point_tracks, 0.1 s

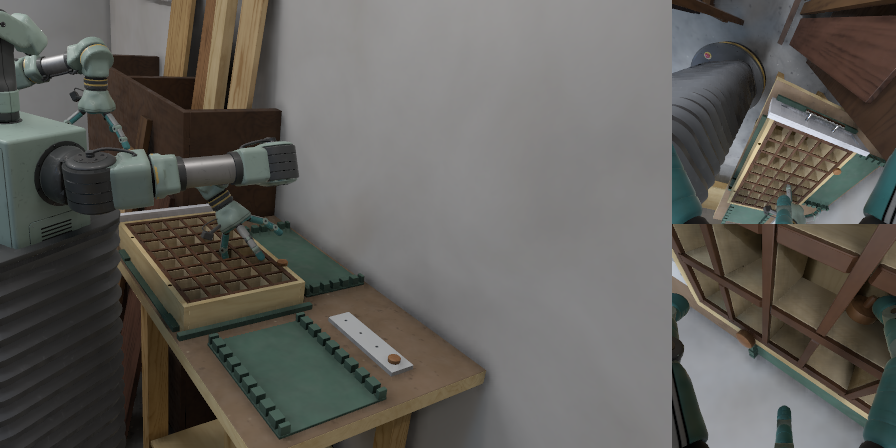R -204 77 1491, 53 82 20, -26 -7 96, 142, tips 0 -95 138, 79 46 140, -82 48 139. L -660 -225 1607, -10 93 36, 0 -37 93, 142, tips 0 109 127, 95 -55 129, -95 -55 129. Base. Camera 715, 11 -92 -37
0: (229.7, 214.2, 1.467)
1: (260.3, 256.6, 1.413)
2: (252.0, 249.2, 1.569)
3: (0.000, -0.095, 0.138)
4: (0.079, 0.046, 0.140)
5: (-0.082, 0.048, 0.139)
10: (95.7, 99.0, 1.564)
11: (108.4, 135.7, 1.683)
12: (86.2, 149.5, 1.532)
13: (0.000, 0.109, 0.127)
14: (0.095, -0.055, 0.129)
15: (-0.095, -0.055, 0.129)
base: (0.000, 0.000, 0.000)

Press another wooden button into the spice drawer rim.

0: (230.9, 216.0, 1.469)
1: (260.9, 258.9, 1.415)
2: (253.1, 250.7, 1.571)
4: (0.075, 0.049, 0.141)
10: (95.8, 99.0, 1.564)
11: (108.5, 135.7, 1.683)
12: (86.2, 149.5, 1.532)
14: (0.096, -0.055, 0.128)
15: (-0.096, -0.055, 0.128)
